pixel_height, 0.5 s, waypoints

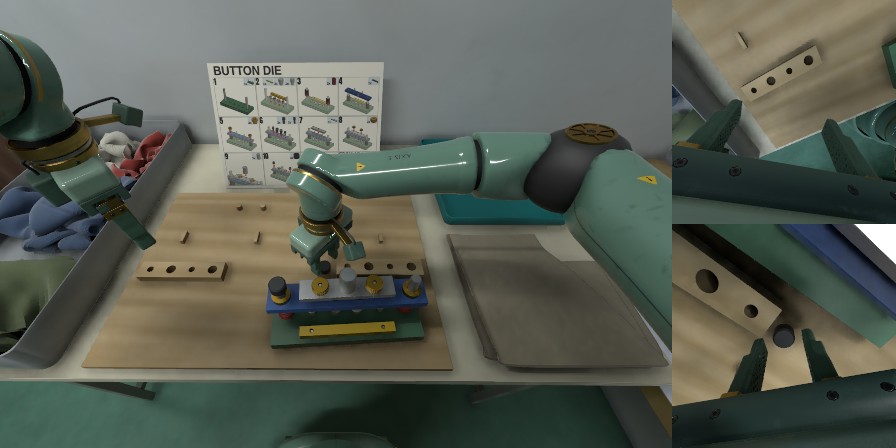R -23 450 281, 0 100 0, -65 0 -76, 40. L -313 305 258, 0 100 0, 74 0 -67, 90. Base. Head 0 50. Camera 499, 0 77 64, 100 0 0

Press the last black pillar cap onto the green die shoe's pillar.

R323264030500500500460 L129221194500500500500 B500500500 E500500
